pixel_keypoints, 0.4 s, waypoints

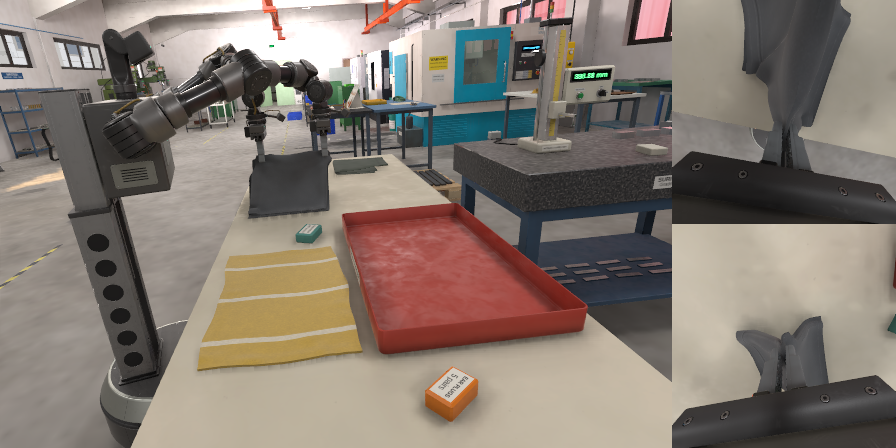R -40 -255 1421, 7 93 35, 10 34 -93, 7. L -261 -232 1406, 7 93 35, 10 34 -93, 8. Base. Camera 444, -7 -93 -35

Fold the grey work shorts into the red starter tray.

R483314484487366482487367489 L418322484423376488424375482 B500500500
